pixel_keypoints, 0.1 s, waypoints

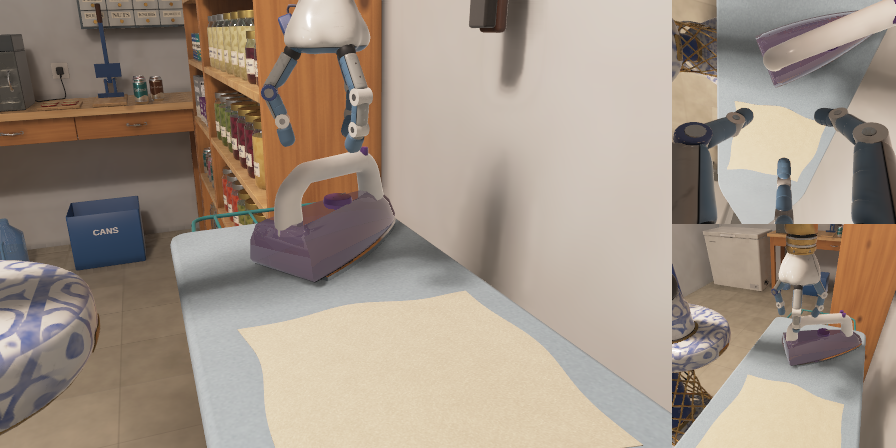R -7 -104 648, 2 94 33, 100 -3 3, 78, tips 0 -47 147, 40 23 146, -40 23 146. Camera 1195, -3 -94 -33

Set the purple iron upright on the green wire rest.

R496205575459359588540360554i501500500m499500500
